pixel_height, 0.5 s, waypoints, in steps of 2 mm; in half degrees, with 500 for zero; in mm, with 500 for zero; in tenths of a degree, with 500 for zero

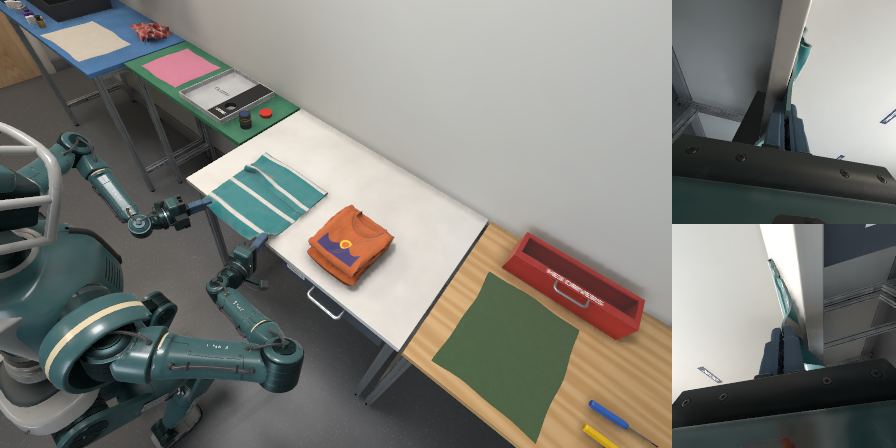R -141 862 582, 40 13 91, -8 99 -10, 3. L -344 885 728, 81 7 59, 5 -100 6, 3. Base. Camera 1690, 7 80 60, 100 -9 0

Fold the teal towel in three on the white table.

R263236418489500509503 L206198410488500510498 B500500500
